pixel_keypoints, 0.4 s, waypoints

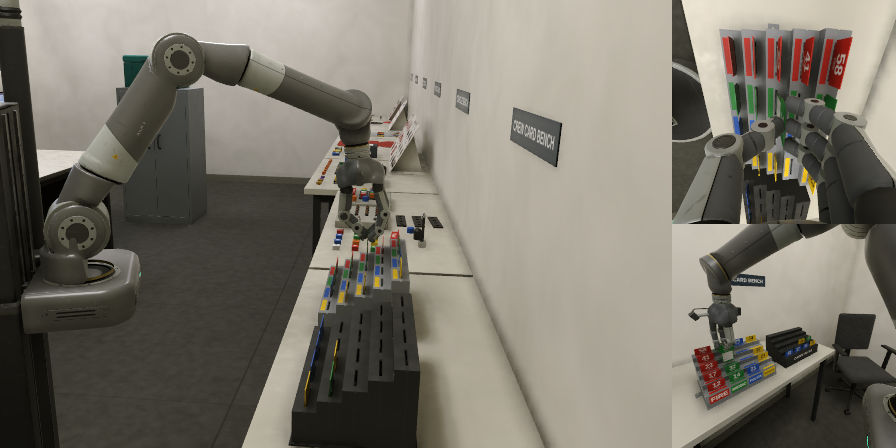R 75 15 1430, 14 96 24, 99 -11 -11, 0, tips 0 -11 175, 30 9 177, 0 9 177, -30 10 178. Base. Camera 567, 2 -97 -26

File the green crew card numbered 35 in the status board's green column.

R524435500524510500536508500t500510496i500496499m500495498r500496499 B500500500
